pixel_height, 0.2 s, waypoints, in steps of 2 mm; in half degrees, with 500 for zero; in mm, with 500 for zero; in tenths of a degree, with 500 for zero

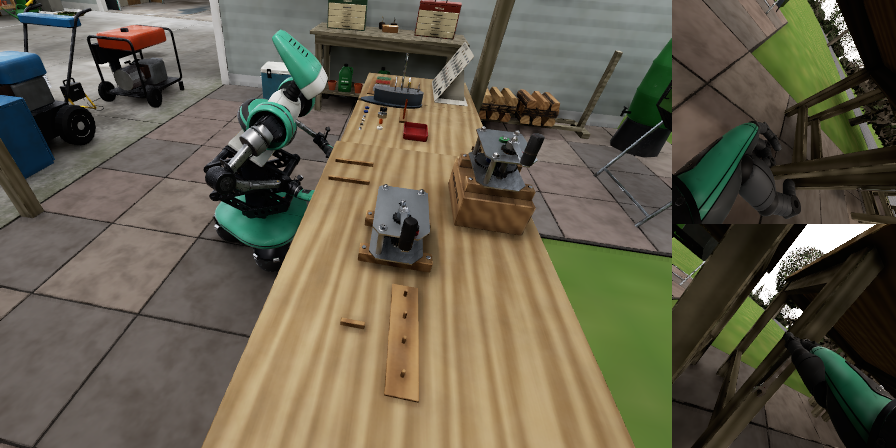R -13 951 1301, 54 81 -25, 74 -59 -32, 28, tips 55 104 74, 26 141 100, 4 154 101, -17 145 97, -40 123 85. L 43 975 1842, 2 15 -99, -92 -40 -8, 28, tips 16 -17 107, 16 -77 108, 6 -44 74, -10 -40 66, -22 -39 59. Base. Camera 1447, 3 62 78, 100 -5 0

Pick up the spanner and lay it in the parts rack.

R322206257500500500501t500500500i501502496m500501499r500500500l500500500 L335162241496504489499t500500500i500500500m500500500r500500500l500500499
